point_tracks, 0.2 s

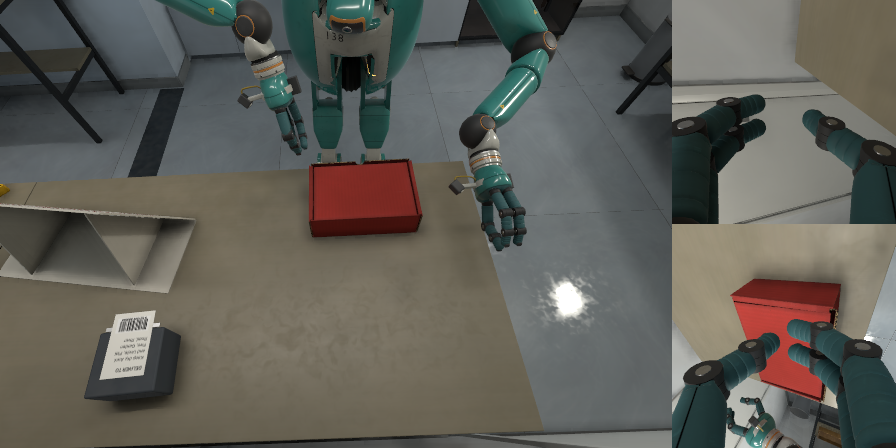R -83 -170 713, 28 79 55, 3 -58 82, 6, tips 0 -12 145, 12 11 147, -12 11 147. L 323 31 632, 11 96 -26, 1 26 97, 30, tips 0 24 145, 12 -23 147, -12 -23 147. Base. Camera 1491, -4 -51 -86
0: (275.4, 88.1, 0.648)
1: (295.8, 146.6, 0.703)
2: (297.3, 142.1, 0.724)
3: (0.000, -0.012, 0.145)
4: (0.012, 0.011, 0.147)
5: (-0.012, 0.011, 0.147)
10: (489.0, 181.3, 0.663)
11: (497.3, 242.1, 0.657)
12: (510.1, 236.5, 0.608)
13: (0.000, 0.024, 0.145)
14: (0.012, -0.023, 0.147)
15: (-0.012, -0.023, 0.147)
base: (0.000, 0.000, 0.000)

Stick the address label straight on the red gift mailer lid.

0: (275.3, 88.7, 0.648)
1: (295.6, 147.2, 0.703)
2: (297.1, 142.6, 0.724)
5: (-0.012, 0.010, 0.147)
10: (488.9, 181.8, 0.663)
11: (497.2, 242.5, 0.657)
12: (509.9, 237.0, 0.608)
13: (0.000, 0.025, 0.145)
15: (-0.012, -0.023, 0.146)
base: (0.008, -0.001, -0.075)
